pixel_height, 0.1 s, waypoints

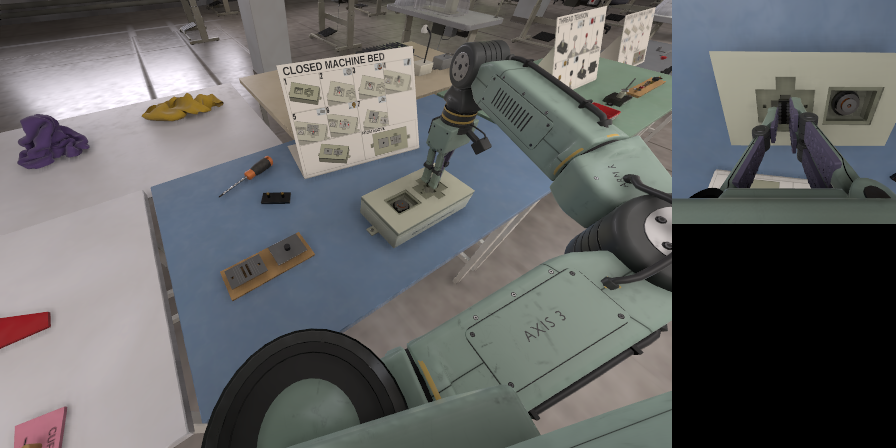R 246 397 479, 0 100 -1, -84 0 -54, 13. Base. Head -13 51. Camera 492, 0 77 63, 100 0 0

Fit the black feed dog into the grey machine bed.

R431179088502500490494 B500500500 E505499
